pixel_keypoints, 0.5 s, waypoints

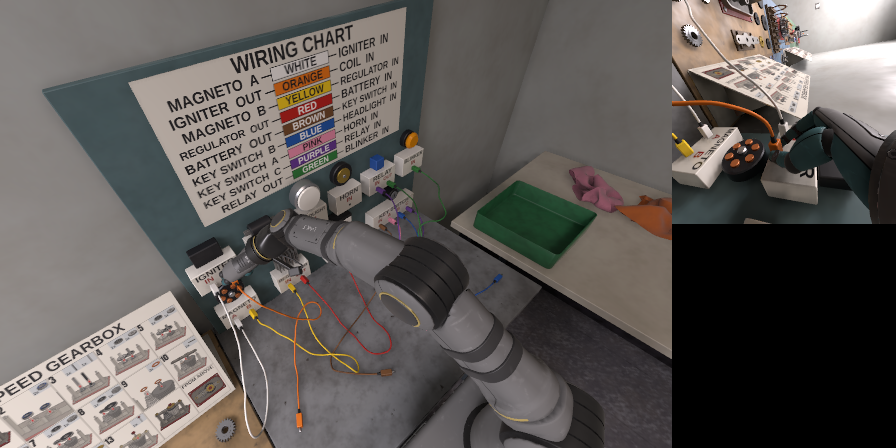R -238 126 709, -38 36 85, -78 37 -50, 0, tips 14 31 104, 14 50 105, 6 38 53. Base. Camera 800, -8 -72 -69

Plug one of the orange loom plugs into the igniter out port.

R401556511399572507393576512t502525488i504475488m500500500 B500500500
